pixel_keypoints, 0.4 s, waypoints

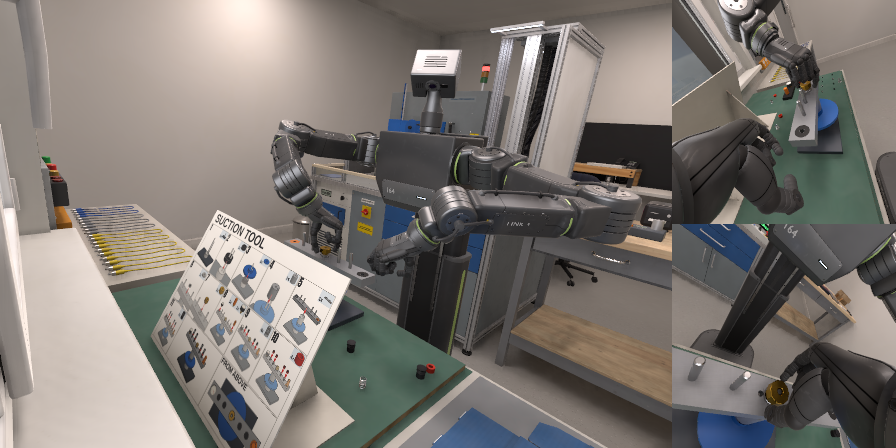R -25 62 878, -7 96 27, 94 -2 33, 21, tips 12 16 104, 13 63 105, 5 37 62, -8 34 55, -18 32 50. L 112 108 732, -2 86 51, 97 14 -20, 17, tips 14 -19 90, 14 -60 92, 5 -37 62, -8 -34 55, -18 -33 50. Base. Camera 1273, 8 -96 -27

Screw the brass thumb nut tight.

R493466500483535501495534499t500505500i500494500m500500500r500500500l501500500 L558502502559576502544573501t499500500m500500500r500500500l500500500 B500500500
